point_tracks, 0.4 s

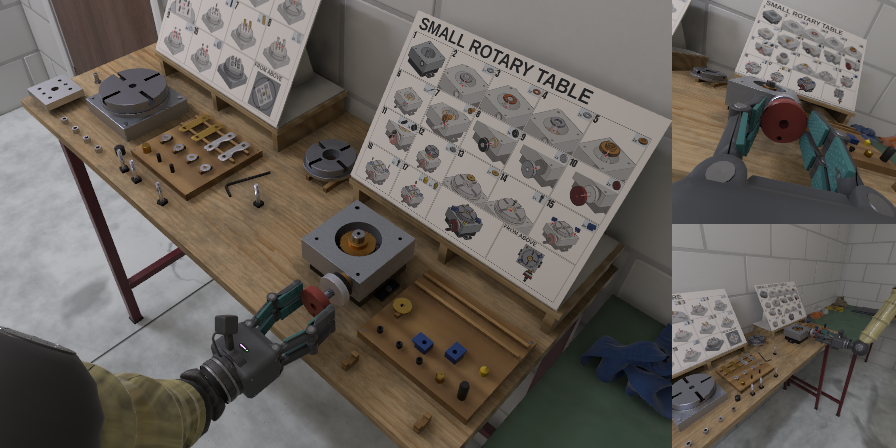R -40 126 897, 71 -50 50, 71 49 -51, 56. Base. Camera 1650, 0 -70 -71
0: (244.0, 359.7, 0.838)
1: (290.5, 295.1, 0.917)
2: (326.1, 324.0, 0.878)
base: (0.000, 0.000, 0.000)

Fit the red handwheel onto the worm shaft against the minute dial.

0: (245.9, 358.6, 0.840)
1: (294.9, 296.3, 0.916)
2: (324.7, 320.6, 0.883)
